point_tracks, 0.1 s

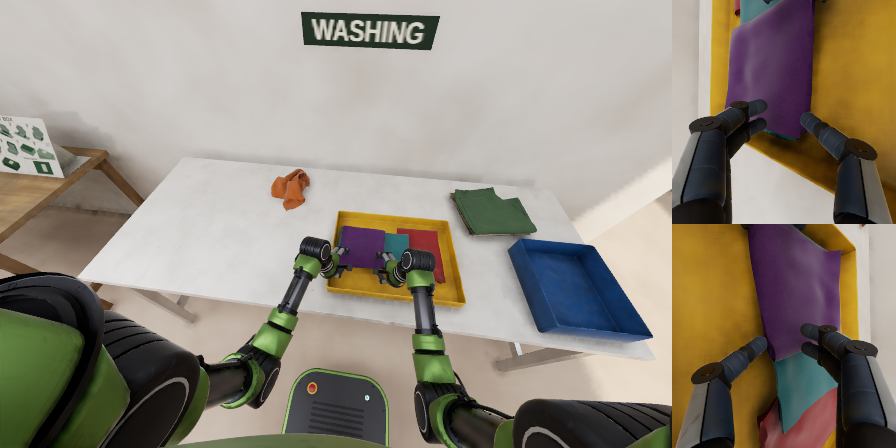R 168 157 896, -29 -11 95, 10 -99 -8, 37, tips 0 -28 146, 12 26 147, -12 26 147. L 32 141 909, 45 -3 89, -10 99 9, 37, tips 0 27 145, 12 -26 147, -12 -26 147. Base. Head 8 52. Camera 861, 0 -61 -79
0: (394.9, 273.1, 0.782)
1: (377.5, 270.5, 0.898)
2: (379.2, 256.2, 0.894)
3: (0.000, -0.028, 0.146)
4: (0.012, 0.026, 0.147)
5: (-0.012, 0.026, 0.147)
10: (328.4, 264.7, 0.802)
11: (342.3, 265.9, 0.912)
12: (343.8, 251.8, 0.907)
13: (0.000, 0.027, 0.145)
14: (0.012, -0.026, 0.147)
15: (-0.012, -0.026, 0.147)
base: (0.000, 0.000, 0.000)
head: (0.140, 0.907)

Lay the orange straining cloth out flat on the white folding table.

0: (395.9, 273.5, 0.772)
1: (378.1, 271.2, 0.888)
2: (379.8, 256.7, 0.884)
3: (0.000, -0.027, 0.146)
5: (-0.012, 0.027, 0.147)
10: (327.7, 265.7, 0.790)
11: (341.9, 266.9, 0.899)
12: (343.4, 252.6, 0.895)
14: (0.012, -0.026, 0.146)
15: (-0.012, -0.026, 0.146)
